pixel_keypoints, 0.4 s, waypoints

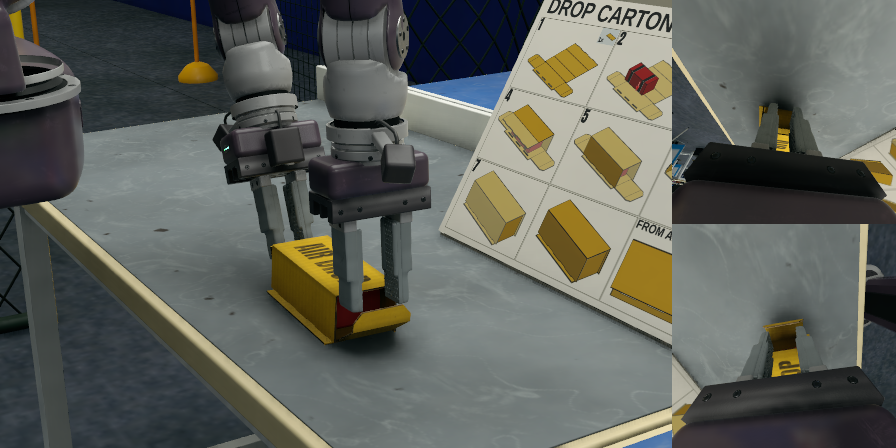R 33 59 992, 5 97 25, -91 15 -40, 34. L -47 21 1156, 19 98 -5, 90 -16 40, 20. Base. Camera 416, -3 -95 -31

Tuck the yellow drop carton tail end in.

R530400500562590501508605501 L432358502471522501436531501 B500500500
